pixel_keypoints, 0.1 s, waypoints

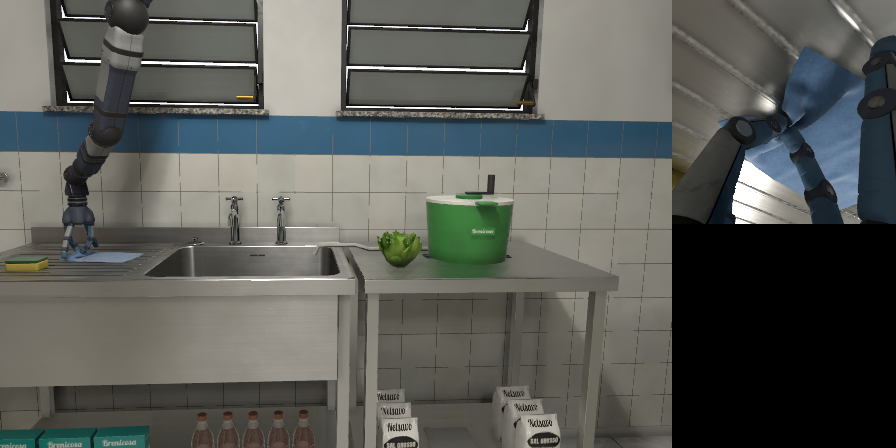R -865 87 1628, -1 99 13, 100 2 -5, 0, tips 0 -8 148, 96 0 143, 0 7 147, -89 0 146. Base. Camera 1229, 1 -99 -13

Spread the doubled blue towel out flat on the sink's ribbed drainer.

R237485501237538501242538501t500511494i505500497m500486492r500500500 B500500500
